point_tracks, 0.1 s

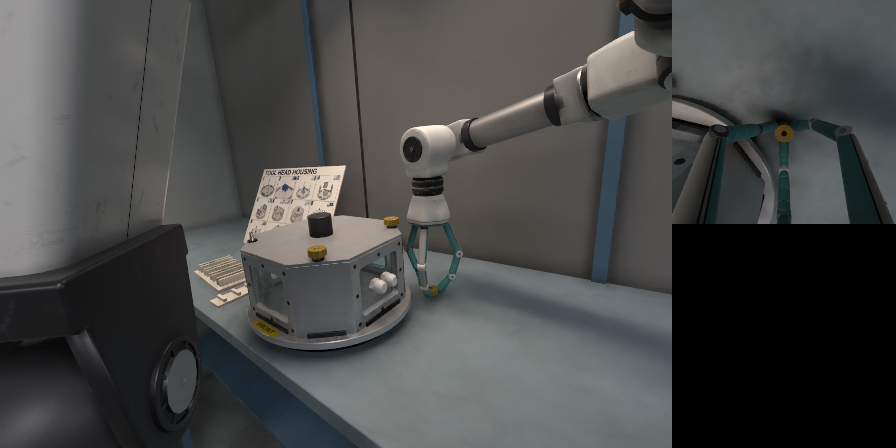R 200 136 650, 11 96 25, 50 17 -85, 23, tips 0 -17 198, 15 9 199, -17 10 199. Base. Camera 328, -10 -96 -25
0: (427.9, 232.9, 0.620)
1: (422.1, 283.6, 0.668)
2: (437.6, 290.6, 0.631)
3: (0.000, -0.017, 0.198)
4: (0.015, 0.009, 0.199)
5: (-0.017, 0.010, 0.199)
base: (0.000, 0.000, 0.000)

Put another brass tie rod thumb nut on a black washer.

0: (428.6, 222.0, 0.623)
1: (424.9, 274.3, 0.665)
2: (435.3, 278.6, 0.640)
3: (0.000, -0.002, 0.193)
4: (-0.003, -0.002, 0.192)
5: (0.004, -0.002, 0.191)
